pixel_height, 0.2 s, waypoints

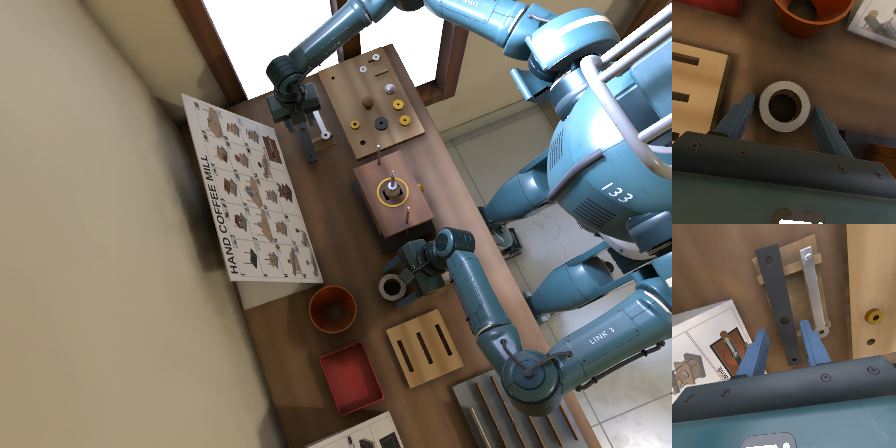R -191 1175 634, 0 100 0, 96 0 29, 40. L 25 1213 242, -55 81 -22, -37 0 93, 71. Base. Camera 1241, -8 95 31, 100 9 0

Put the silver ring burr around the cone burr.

R299123066 L395285028500500500503 B500500500
